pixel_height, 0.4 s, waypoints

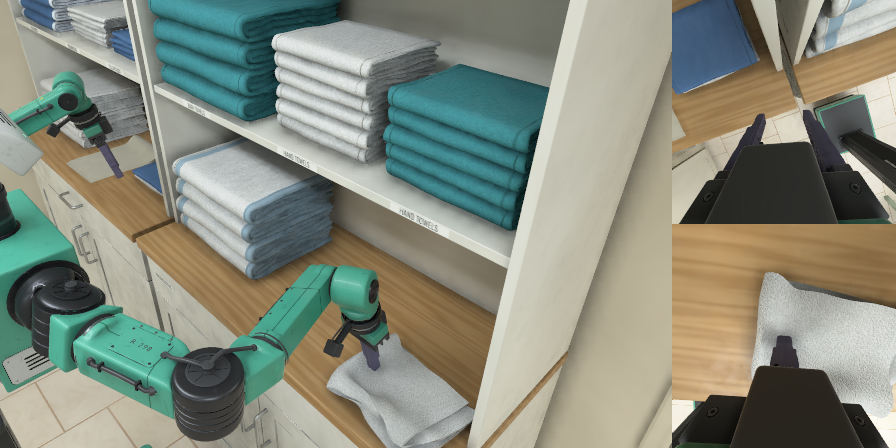R 75 782 703, 18 97 16, 69 0 -72, 0. L -572 626 1221, 22 97 12, 48 -1 -88, 55. Camera 810, 0 55 84, 100 0 0

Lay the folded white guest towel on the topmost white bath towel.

R357357025500490500500 L115167184
